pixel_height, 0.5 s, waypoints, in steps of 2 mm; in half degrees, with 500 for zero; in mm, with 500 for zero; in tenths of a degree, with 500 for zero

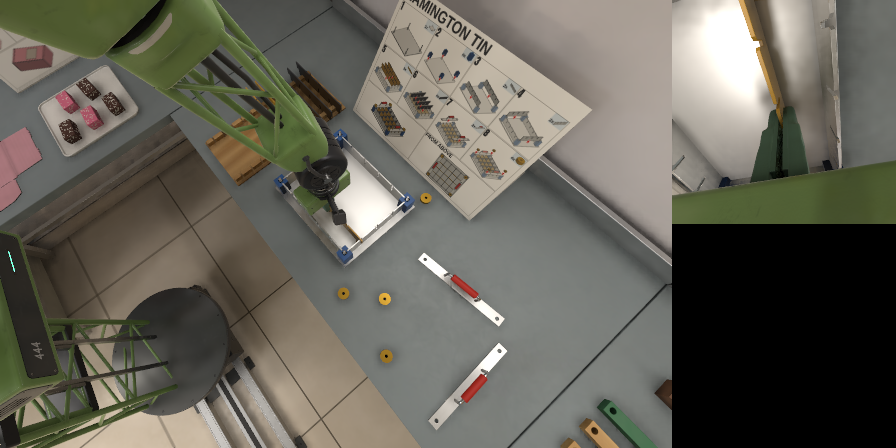R -69 676 265, 0 100 0, -76 0 -65, 2. Base. Camera 1556, -7 95 31, 100 7 0

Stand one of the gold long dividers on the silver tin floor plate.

R327206439500500500512 B500500500
